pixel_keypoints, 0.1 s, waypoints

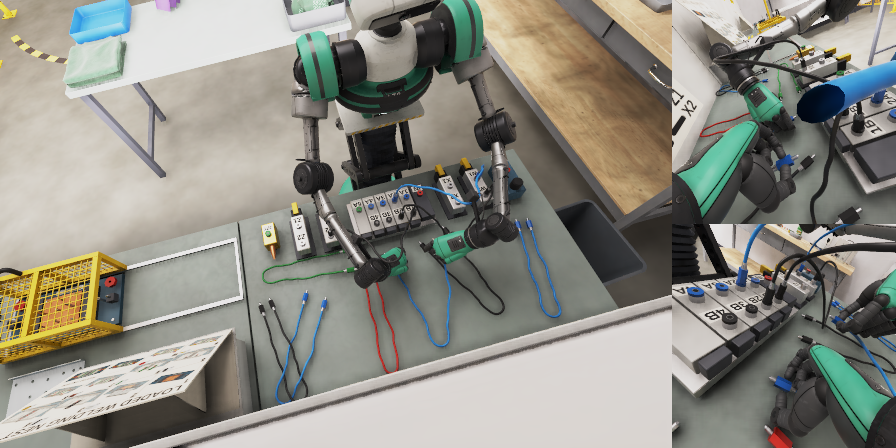R 168 118 1040, -1 25 97, 88 -45 13, 11, tips 17 28 107, 17 66 108, 6 43 74, -10 40 66, -21 39 59. L 301 67 973, -1 19 98, 93 -35 8, 2, tips 18 -34 106, 18 -58 108, 7 -45 63, -10 -43 56, -22 -41 51. Base. Camera 992, -9 -45 -89

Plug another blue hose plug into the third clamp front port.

R557544499545557499555548500t500500500i500500500m500500501r500500500l500500500 L612524500600531500595533500t500493497i501509495m500500500r500501500l500500500 B500500500
